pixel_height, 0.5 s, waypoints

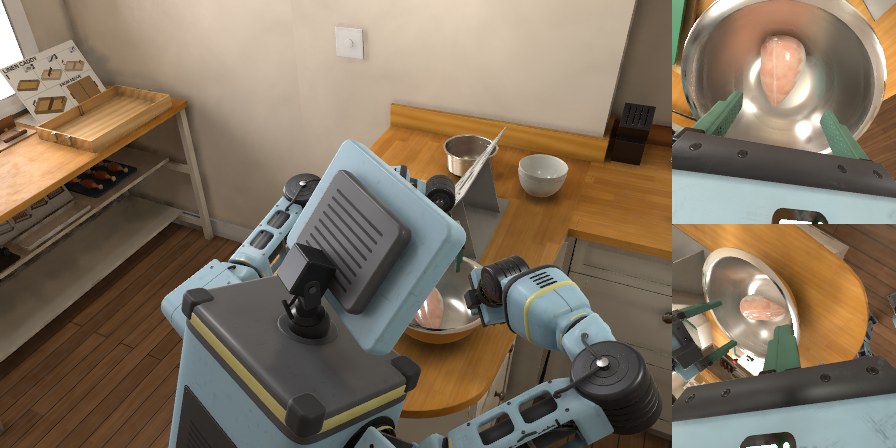R 251 906 905, -9 86 49, 16 50 -85, 0. L 191 952 1102, -2 100 -7, 100 2 2, 100. Base. Camera 1107, -3 59 81, 100 6 0

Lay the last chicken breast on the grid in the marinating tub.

R476309201500500500501 L427301027527500512500 B500500500
